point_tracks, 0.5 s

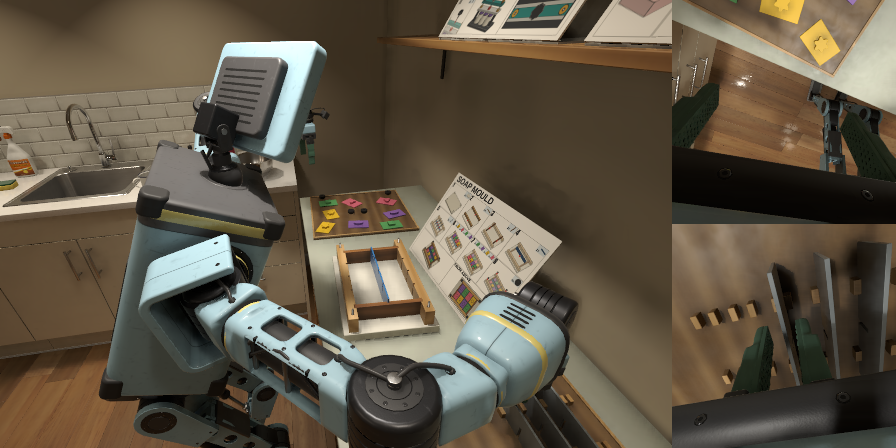R 325 313 625, 5 87 49, 99 -12 11, 22. L -104 -247 1243, 4 87 49, 33 45 -83, 110. Base. Camera 674, -4 -87 -49
0: (528.9, 349.7, 0.566)
1: (502.8, 396.8, 0.623)
2: (524.3, 392.8, 0.628)
10: (303.3, 121.2, 1.183)
11: (311.2, 160.2, 1.189)
12: (301.9, 149.8, 1.296)
base: (0.000, 0.000, 0.000)

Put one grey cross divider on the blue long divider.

0: (526.0, 358.0, 0.576)
1: (500.5, 403.6, 0.633)
2: (521.7, 399.7, 0.637)
10: (303.3, 121.1, 1.183)
11: (311.1, 160.2, 1.189)
12: (301.8, 149.8, 1.296)
